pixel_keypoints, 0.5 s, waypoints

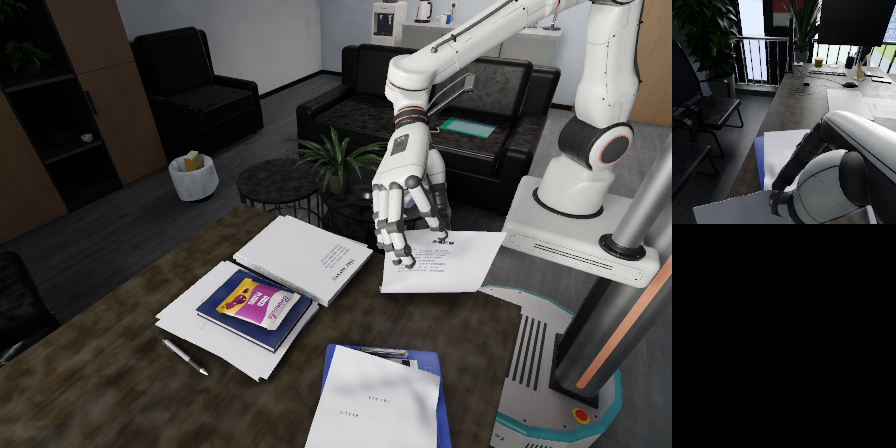R 188 9 642, 44 87 23, -61 48 -63, 40, tips 20 56 176, 24 73 178, 6 162 176, -19 160 170, -40 153 142. Camera 1416, -1 -80 -60

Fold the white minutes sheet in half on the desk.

R577465500609545484599564496t505536484i507464482m500499500l500500501
